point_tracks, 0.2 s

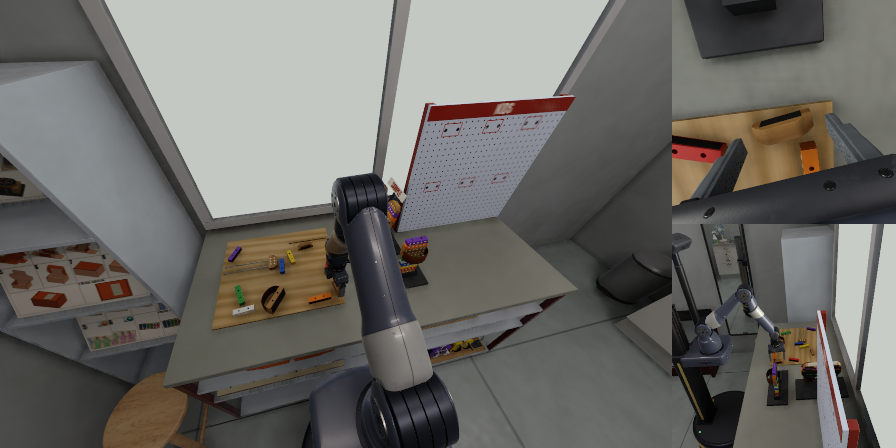R 4 241 902, 0 73 68, 37 63 -68, 88. Base. Head -12 43. Camera 843, 0 -73 -68
0: (336.1, 264.9, 0.820)
1: (331.3, 272.5, 0.939)
2: (341.2, 294.4, 0.865)
base: (0.000, 0.000, 0.000)
head: (-0.205, 0.749)

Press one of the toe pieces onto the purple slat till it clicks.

0: (335.9, 268.5, 0.836)
1: (331.2, 275.5, 0.955)
2: (341.0, 297.2, 0.881)
